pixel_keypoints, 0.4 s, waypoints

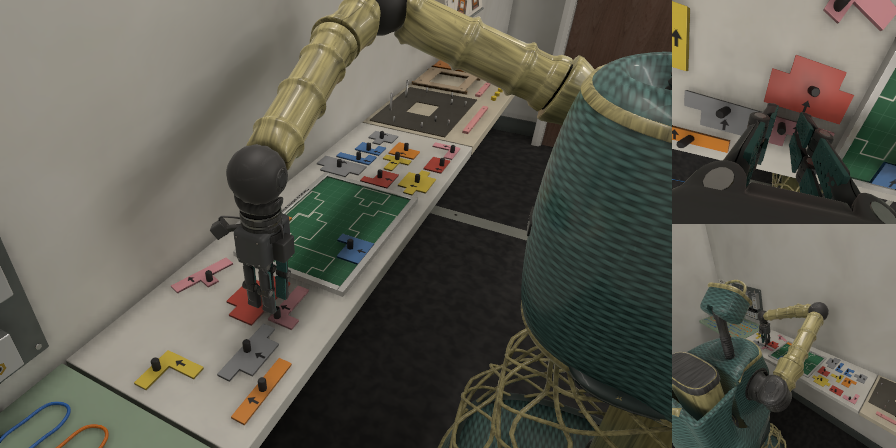R -115 118 888, 0 82 57, 47 -50 72, 28. Camera 657, 1 -82 -57

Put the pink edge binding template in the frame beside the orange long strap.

R428536520425629521439607516
